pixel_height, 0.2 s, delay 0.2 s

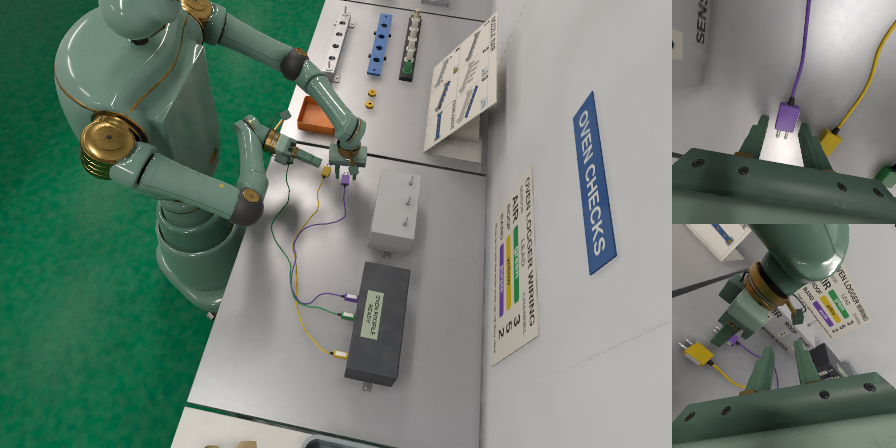R -17 1005 794, 92 26 -29, 9 -86 -50, 28. L 74 1129 845, 0 100 0, -100 0 7, 42. Base. Camera 1143, 3 86 51, 100 -4 0

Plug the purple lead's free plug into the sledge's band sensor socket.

R316161139 L345174015500501500460 B500500500
